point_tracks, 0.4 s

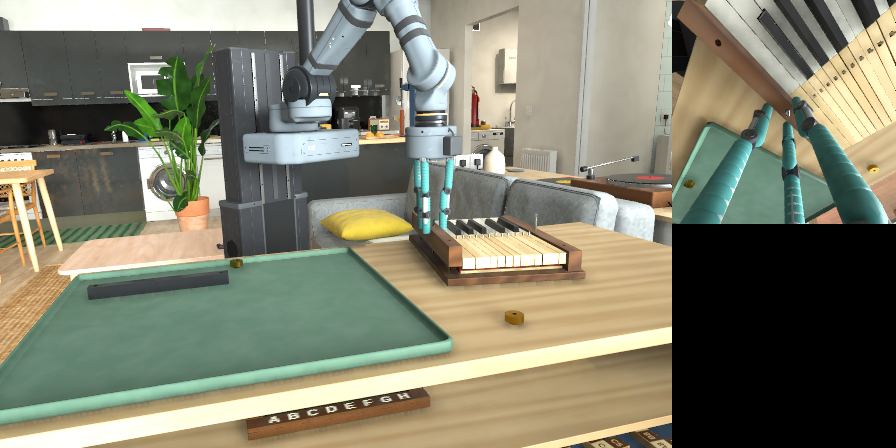R 194 0 1027, 4 98 22, 100 -5 4, 36. Base. Camera 303, -4 -98 -21
0: (429.4, 164.8, 1.001)
1: (415.7, 223.7, 1.026)
2: (442.5, 222.5, 1.028)
base: (0.000, 0.000, 0.000)

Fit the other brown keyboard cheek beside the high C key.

0: (430.1, 165.0, 1.000)
1: (418.2, 223.8, 1.025)
2: (440.8, 222.8, 1.027)
